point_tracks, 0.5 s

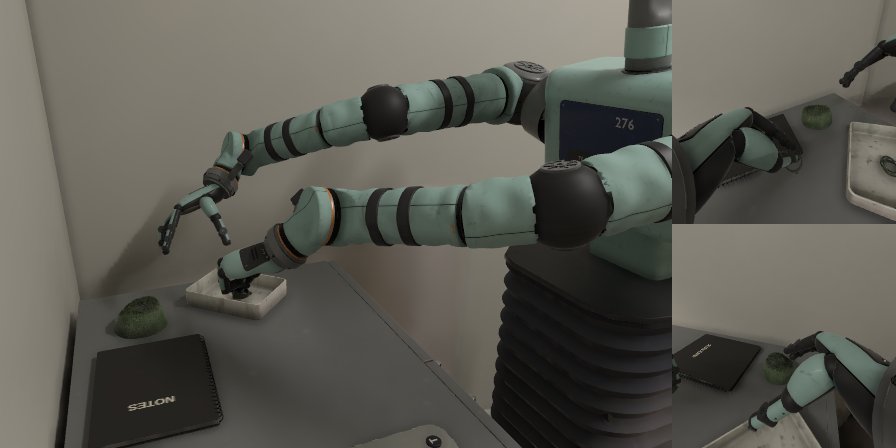R -238 33 909, 19 92 -35, -96 9 -26, 81, tips 13 -11 103, 18 89 104, 4 90 105. L -150 98 800, -26 61 75, 91 -10 39, 0, tips 14 -34 104, 18 -45 105, 5 -38 52. Camera 460, 0 -94 -34
0: (188.9, 179.8, 0.952)
1: (225.0, 239.4, 0.922)
2: (164.2, 245.5, 0.896)
3: (0.013, -0.011, 0.103)
4: (0.018, 0.089, 0.104)
5: (0.004, 0.090, 0.105)
10: (245.0, 241.3, 0.710)
11: (241.1, 287.3, 0.804)
12: (227.9, 289.3, 0.796)
13: (0.014, -0.034, 0.104)
14: (0.018, -0.045, 0.105)
15: (0.005, -0.038, 0.052)

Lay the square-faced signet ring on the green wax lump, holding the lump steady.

0: (188.8, 178.7, 0.951)
1: (225.1, 238.2, 0.922)
2: (164.2, 244.4, 0.895)
4: (0.018, 0.089, 0.105)
10: (245.1, 239.5, 0.709)
11: (241.1, 285.8, 0.803)
12: (227.9, 287.7, 0.795)
13: (0.019, -0.047, 0.099)
14: (0.015, -0.035, 0.101)
